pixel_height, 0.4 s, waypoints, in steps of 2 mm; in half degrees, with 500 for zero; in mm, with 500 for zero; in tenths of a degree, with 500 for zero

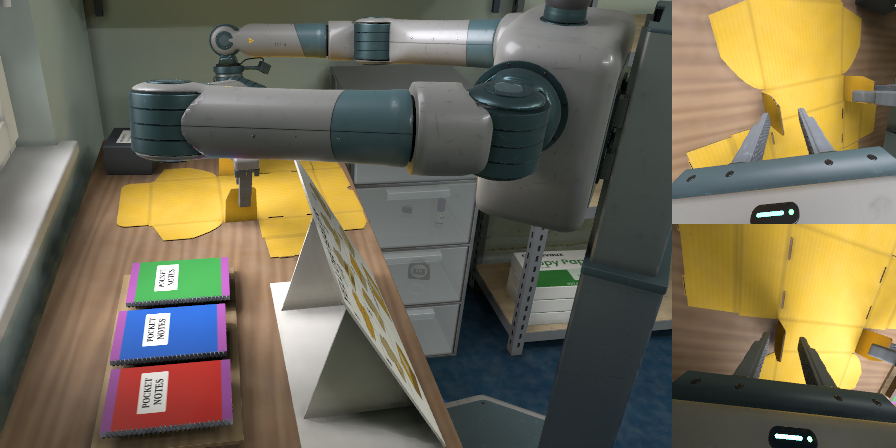R -221 652 1457, 6 97 -24, 21 -25 -95, 50. L -177 644 1250, -9 91 40, -19 -41 89, 50. Base. Camera 1492, 1 50 87, 100 -3 0

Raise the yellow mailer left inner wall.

R262152421498500500476 L278196422485500496534 B500500500
